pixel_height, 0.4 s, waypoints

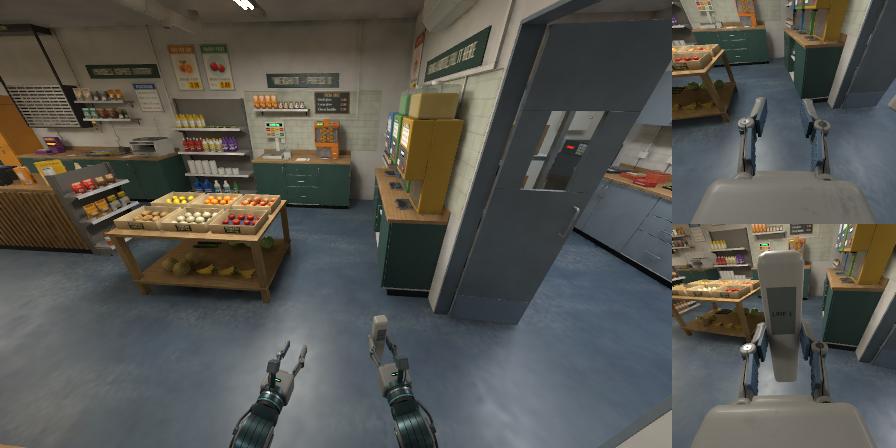R 128 620 419, -17 0 99, 99 0 17, 39. L -123 650 410, 24 10 97, 97 6 -24, 44. Base. Head 0 28. Camera 862, 0 48 88, 100 0 0

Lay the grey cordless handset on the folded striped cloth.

R378339242500500500490 L294348211 B563500503
